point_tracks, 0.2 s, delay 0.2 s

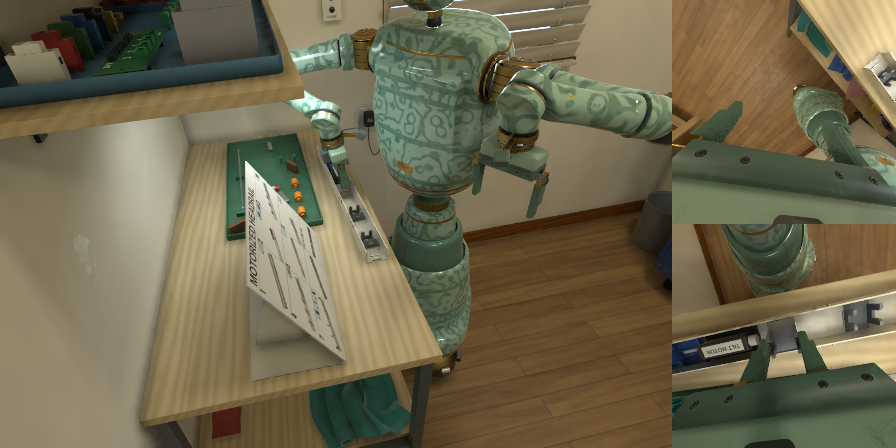R 23 -142 1269, 24 74 63, 24 58 -78, 39. L 338 -51 827, 7 79 61, -67 -42 62, 110. Base. Camera 735, -6 -79 -61
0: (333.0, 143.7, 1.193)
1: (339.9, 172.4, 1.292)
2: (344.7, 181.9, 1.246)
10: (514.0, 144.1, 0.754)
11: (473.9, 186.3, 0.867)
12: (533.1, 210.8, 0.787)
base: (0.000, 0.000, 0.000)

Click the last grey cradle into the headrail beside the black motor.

0: (340.1, 144.4, 1.201)
1: (341.0, 175.4, 1.294)
2: (344.9, 183.2, 1.255)
10: (513.8, 144.0, 0.754)
11: (473.8, 186.3, 0.867)
12: (533.0, 210.8, 0.787)
